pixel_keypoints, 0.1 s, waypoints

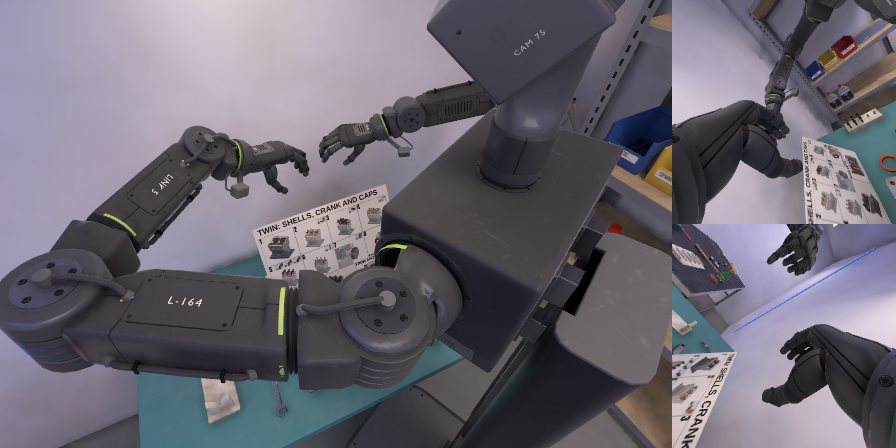R 0 -159 898, -53 51 68, -81 -5 -58, 54, tips 13 6 105, 18 73 105, 3 73 105, -10 74 102, -23 75 92. L -85 -88 722, 33 47 82, -71 70 -11, 40, tips 13 -13 105, 18 -65 105, 4 -66 105, -11 -66 102, -23 -68 92. Base. Camera 976, -4 -70 -72

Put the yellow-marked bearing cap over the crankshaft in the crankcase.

R531333487521402475493391478t500500500i500500500m500500500r500500500l500500500 L427374500t500500500i500500500m500500500r500500500l500500500 B500500501
